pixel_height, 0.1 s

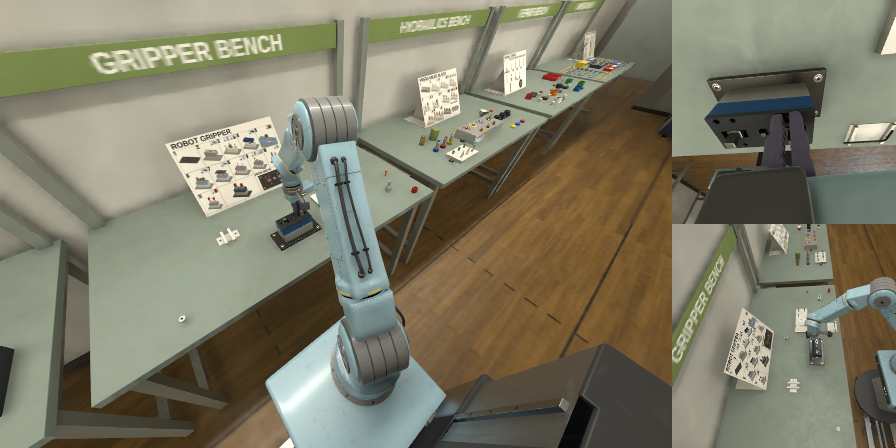R -147 568 608, 0 100 0, 71 0 71, 6. Base. Camera 665, 0 73 68, 100 0 0

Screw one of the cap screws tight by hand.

R295208097500553500494 B500500500
